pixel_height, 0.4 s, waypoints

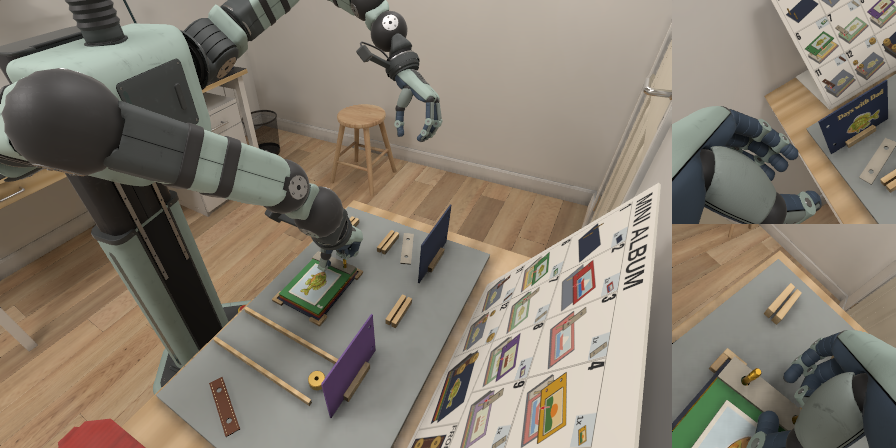R -43 501 505, -22 97 0, 58 13 80, 18, tips 14 18 91, 14 61 91, 5 36 62, -8 34 55. L 119 340 679, -24 91 -35, -83 0 56, 30, tips 13 -18 104, 18 -60 105, 3 -60 105, -11 -61 102. Base. Camera 534, -5 63 77, 100 8 0

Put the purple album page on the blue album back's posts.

R318253074516546501501t500499500i500500500m500500500r500500501 L399171179499500499501t500500500i500501500m500499500r500501500 B500500500
